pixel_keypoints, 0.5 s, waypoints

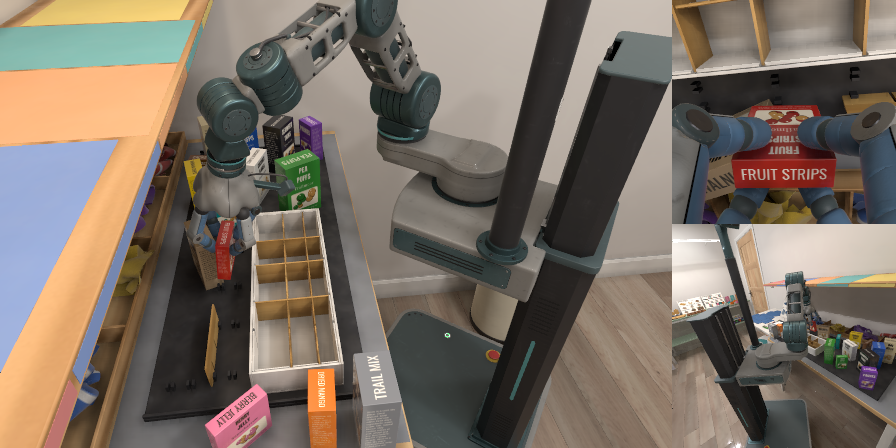R -198 25 852, -17 72 67, -70 39 -59, 32, tips 0 -26 157, 27 0 156, 0 25 156, -26 0 157. Base. Camera 704, -1 -79 -62

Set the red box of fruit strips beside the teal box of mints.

R406351684417418661407432673t500513495i482499492m499482492r520499491 B500500500
